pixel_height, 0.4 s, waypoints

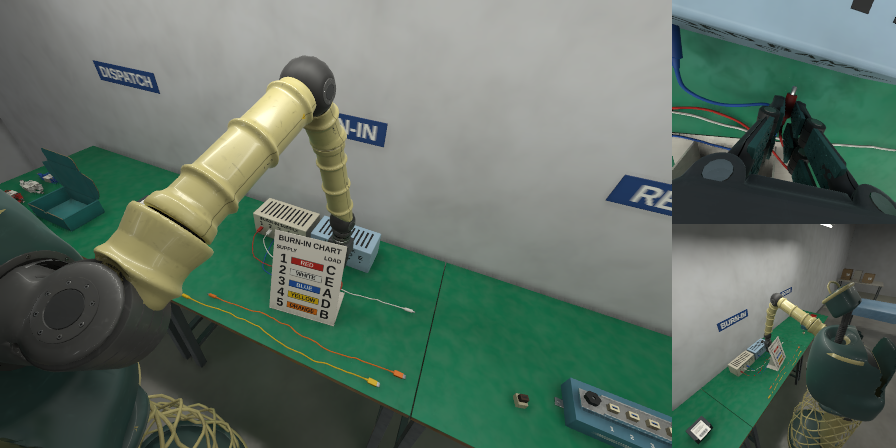R 54 881 776, 1 100 0, 89 -1 -45, 10. Base. Camera 945, 3 65 76, 100 -5 0

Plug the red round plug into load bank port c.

R332262058500494501490 B500500500
